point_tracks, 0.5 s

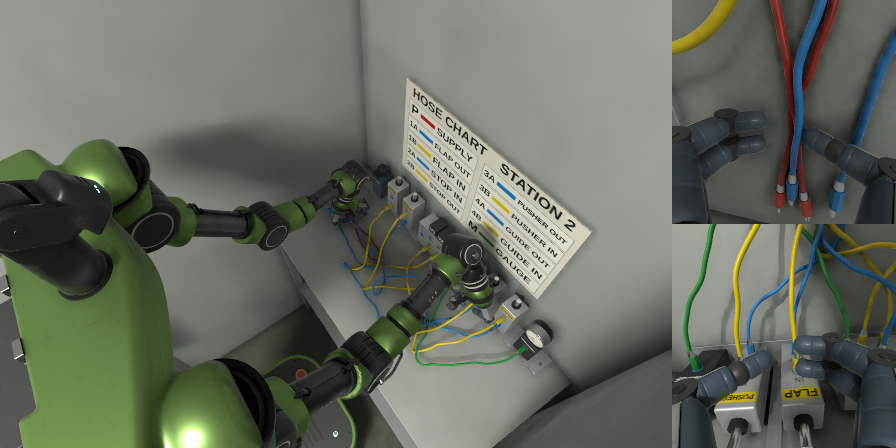R 362 224 1150, 13 50 86, -54 -69 48, 18, tips 0 -18 130, 12 16 131, -12 17 131. L 63 -19 1504, 30 42 86, -86 51 5, 28, tips 0 23 129, 12 -22 130, -12 -22 131. Base. Camera 1277, -10 -52 -85
0: (476.2, 289.5, 1.047)
1: (474.1, 311.3, 1.141)
2: (464.5, 300.5, 1.159)
3: (0.000, -0.018, 0.130)
4: (0.012, 0.016, 0.131)
5: (-0.012, 0.017, 0.131)
10: (343.4, 201.8, 1.401)
11: (347.0, 221.0, 1.505)
12: (358.7, 214.0, 1.503)
13: (0.000, 0.023, 0.129)
14: (0.012, -0.022, 0.130)
15: (-0.012, -0.022, 0.131)
base: (0.000, 0.000, 0.000)

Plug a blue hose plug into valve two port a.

0: (476.1, 289.3, 1.048)
1: (474.0, 311.1, 1.141)
2: (464.4, 300.4, 1.159)
3: (0.000, -0.019, 0.130)
4: (0.012, 0.017, 0.131)
5: (-0.012, 0.016, 0.130)
10: (340.6, 194.5, 1.411)
11: (345.6, 213.6, 1.516)
12: (357.7, 207.0, 1.510)
13: (0.000, 0.023, 0.130)
15: (-0.012, -0.023, 0.131)
